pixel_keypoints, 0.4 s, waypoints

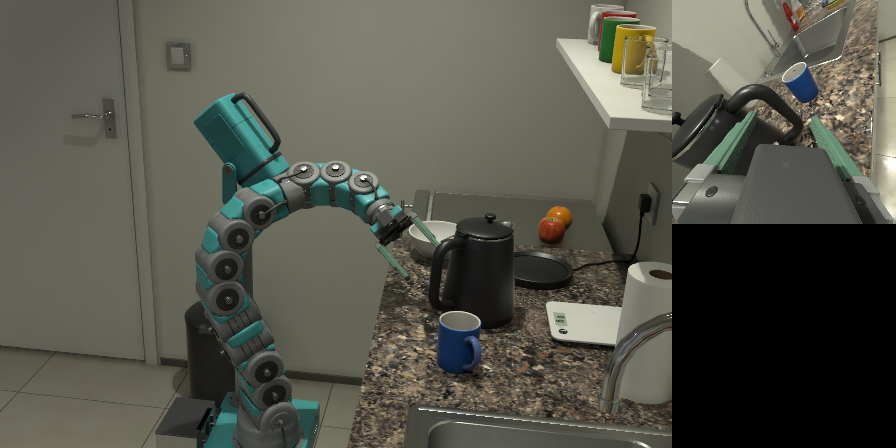R 179 77 1672, 50 62 -61, -76 64 3, 80. Camera 1722, 2 -93 -37

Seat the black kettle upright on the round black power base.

R569526481618558478581605480
